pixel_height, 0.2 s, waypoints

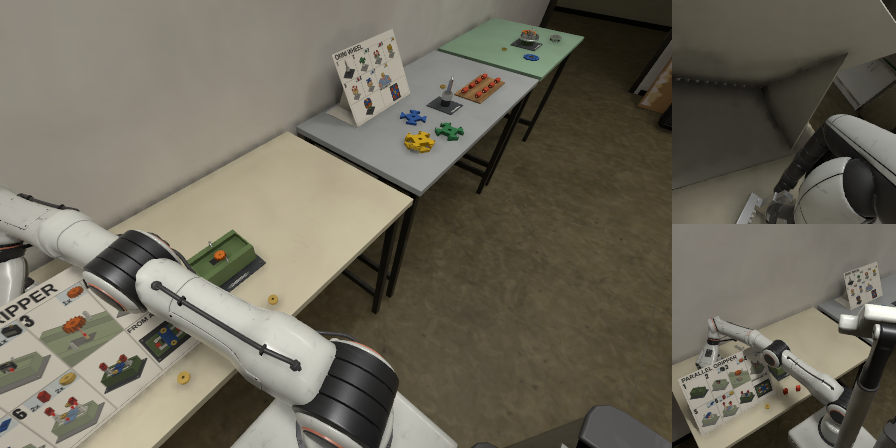R -654 705 310, -1 100 0, -3 0 -100, 0, tips 21 51 177, 22 81 179, 9 62 106, -14 57 94, -30 55 85. Base. Camera 756, 0 74 67, 100 0 0

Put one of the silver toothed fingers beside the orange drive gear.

R049329051t503528489i506471487m500499495r500500496l500500496
